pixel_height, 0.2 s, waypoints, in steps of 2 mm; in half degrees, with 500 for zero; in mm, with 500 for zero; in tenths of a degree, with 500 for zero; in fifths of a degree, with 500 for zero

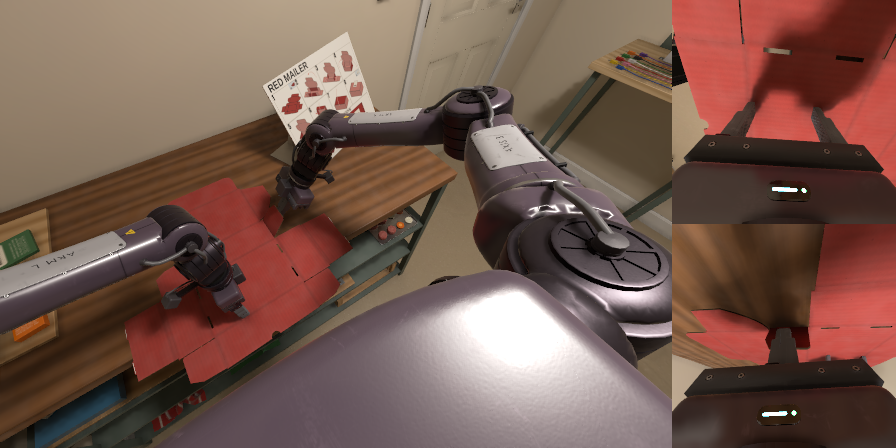R -156 608 453, -51 84 -18, 50 12 -86, 0. L -242 643 217, 1 100 -1, -57 2 82, 82. Base. Head -34 56. Camera 1518, 0 83 56, 100 0 0

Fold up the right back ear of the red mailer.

R271212462508499488500 L236298435499500499501 B500499500
